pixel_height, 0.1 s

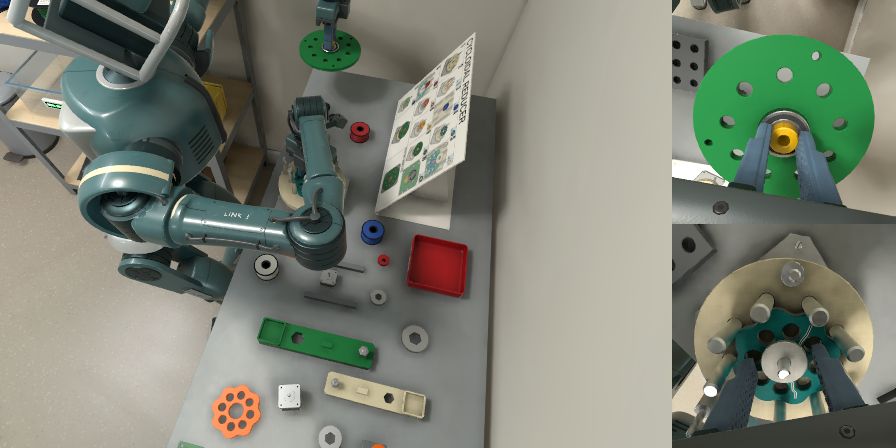R -33 794 599, 0 100 0, 81 0 -58, 50. L 6 679 958, 0 100 -1, 25 1 97, 23. Base. Camera 883, 3 86 51, 100 -3 0

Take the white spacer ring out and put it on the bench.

R311176090500500500485 L329040206500500500491 B500500500
